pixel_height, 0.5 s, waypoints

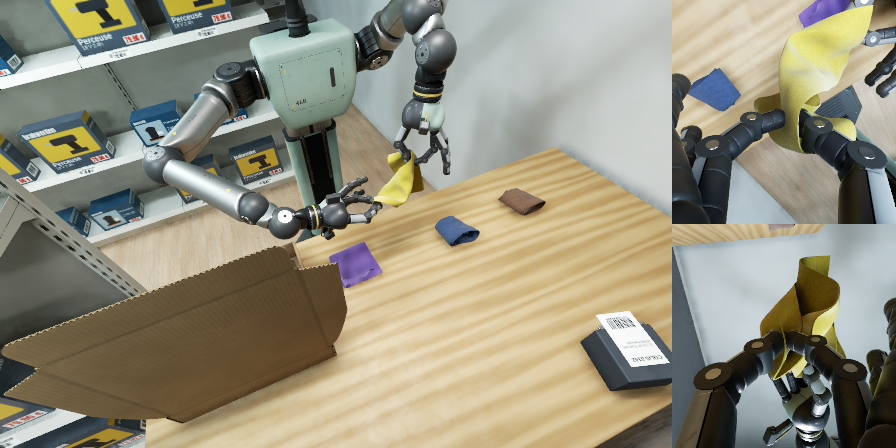R 31 552 544, 92 20 34, -35 0 94, 0, tips 0 -8 146, 23 81 144, 0 7 148, -23 78 145. L 137 467 602, -12 98 -14, -96 -8 28, 0, tips 0 12 143, 23 -77 145, 0 -5 143, -23 -77 145. Base. Camera 805, -9 74 66, 99 12 0

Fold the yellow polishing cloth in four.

R370194291494500518500t500514494i500496501m500480490r500500500 L422163319501470509500t500497499i500492496m500503500r500491495 B500500500
